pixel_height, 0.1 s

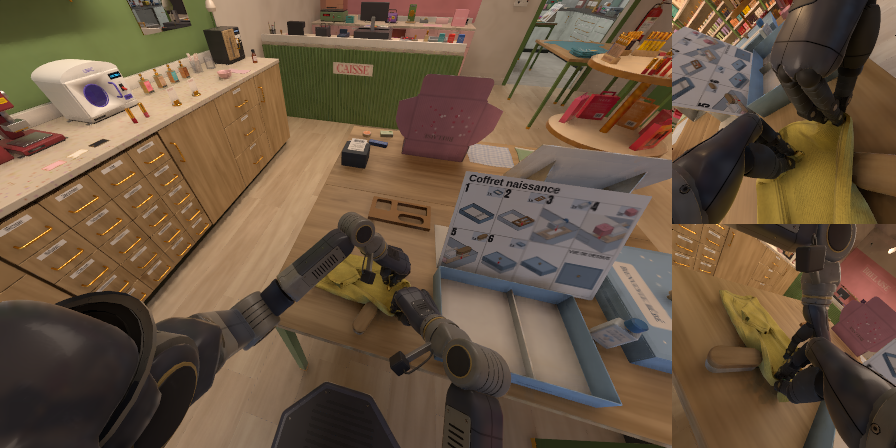R 154 568 219, -6 97 23, -25 -24 94, 0, tips 15 40 125, 22 50 126, 7 49 126, -12 47 122, -27 49 109. L 158 593 316, 0 100 0, -100 0 6, 0, tips 15 -36 126, 21 -51 126, 3 -49 126, -12 -47 121, -28 -50 109. Base. Head 14 48. Camera 620, 0 74 67, 100 0 0

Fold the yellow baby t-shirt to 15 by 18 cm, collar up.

R396310051t505538479i497478489m498488493r500500500l500500500 L390280026t502475490i498512495m501508496r500499500l500501500 B500500500
